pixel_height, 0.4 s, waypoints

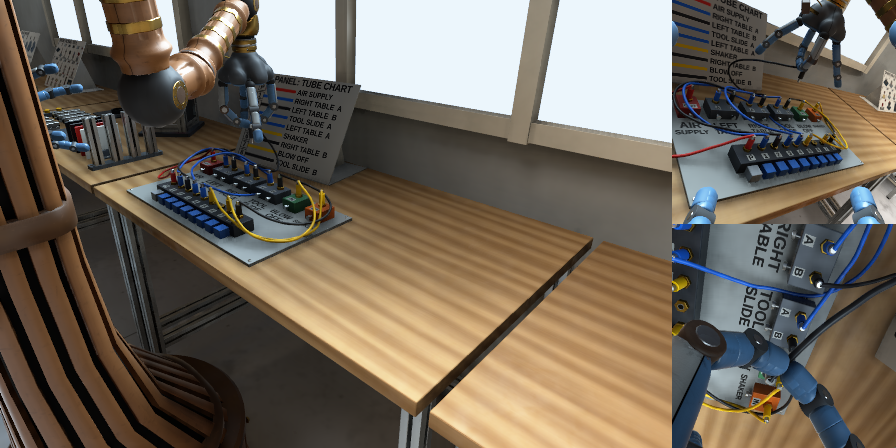R -218 305 1186, 0 100 0, 96 0 29, 0, tips 0 -9 165, 121 0 175, 0 10 165, -132 0 169. L -664 261 1173, 98 -2 19, 5 -95 -32, 195, tips 0 110 179, 110 0 179, 0 -109 179, -109 0 179. Camera 505, 0 44 90, 100 0 0

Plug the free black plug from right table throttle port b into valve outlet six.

R222157148500479499500t500505496i499500500m500492495r500500500 L066110244t500501500i500500500m500500500r499500500
